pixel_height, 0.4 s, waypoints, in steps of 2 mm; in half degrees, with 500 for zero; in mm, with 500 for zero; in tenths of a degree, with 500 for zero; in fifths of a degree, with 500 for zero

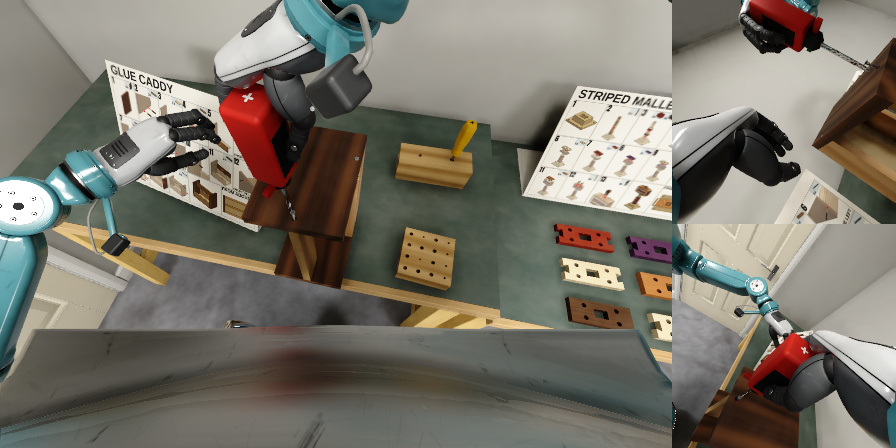R -62 232 223, 0 100 0, -89 0 45, 27, tips 21 26 124, 23 75 126, 3 61 122. L -207 353 328, 42 65 63, -62 72 -32, 21, tips 15 -29 124, 21 -64 126, 4 -65 125. Base. Head 0 62. Camera 1477, 0 88 47, 100 0 0

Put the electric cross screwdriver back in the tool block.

R273128631500500500485t498542479i497460483m502499500 L205145562500500500501t500501500i500500500m500500500 B500500500
